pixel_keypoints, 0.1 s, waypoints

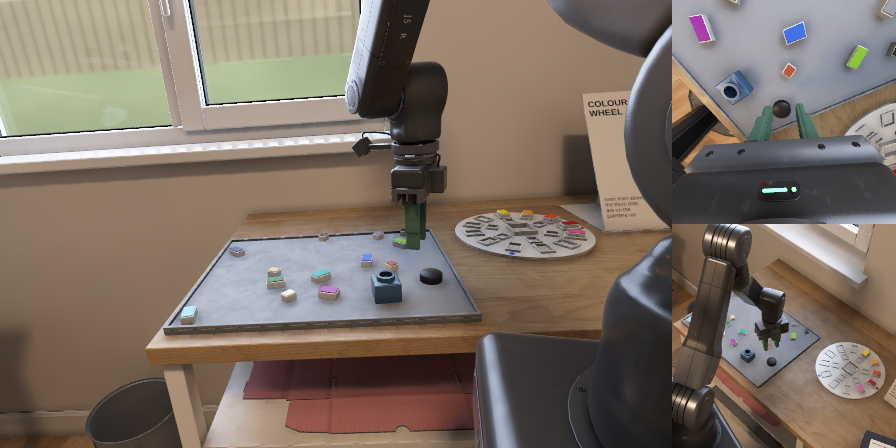R 129 20 634, 8 94 33, 40 -33 86, 33. Base. Camera 312, -7 -94 -32

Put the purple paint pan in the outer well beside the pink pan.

R524422456522547457533527460 B500500500
